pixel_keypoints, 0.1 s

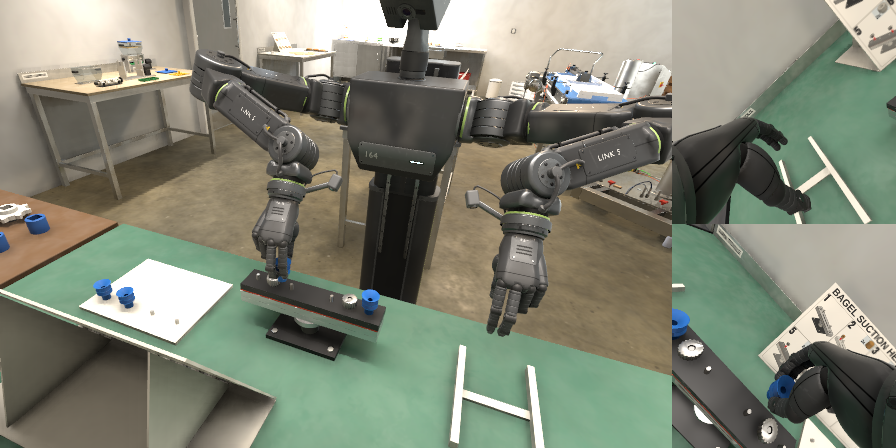R -90 74 623, -5 86 50, -23 48 -85, 20, tips 13 23 104, 20 55 105, 5 57 105, -8 36 47, -18 35 42. L 238 127 539, -5 87 50, 32 -46 83, 66, tips 12 0 105, 20 -78 106, 5 -79 105, -8 -34 55, -18 -33 50. Base. Camera 537, 5 -86 -50

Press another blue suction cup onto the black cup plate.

R483477494483563486480576505t502521493i498490497m500489496r500499500l500500500 L681525500656600496659653503t500500500i500500500m500499500r500500500l500499499
